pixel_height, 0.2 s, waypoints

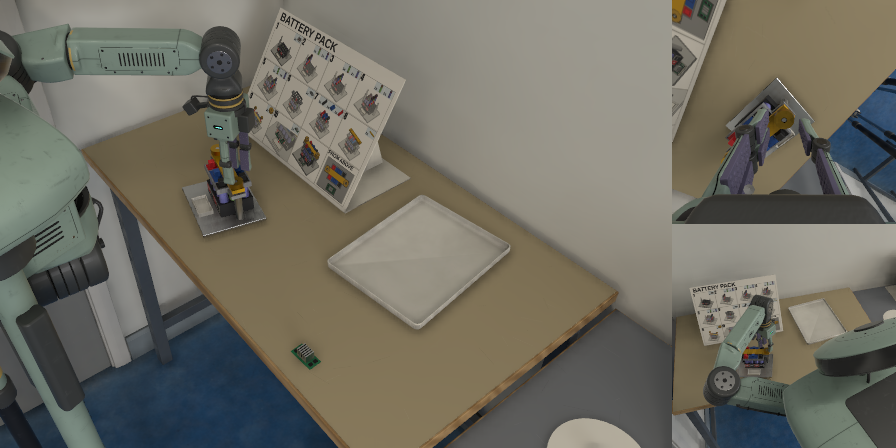R -195 789 1049, 0 100 0, -30 0 -95, 38. Base. Camera 925, 0 67 75, 100 0 0

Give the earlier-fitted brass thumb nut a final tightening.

R234168134500500500500 B500500500
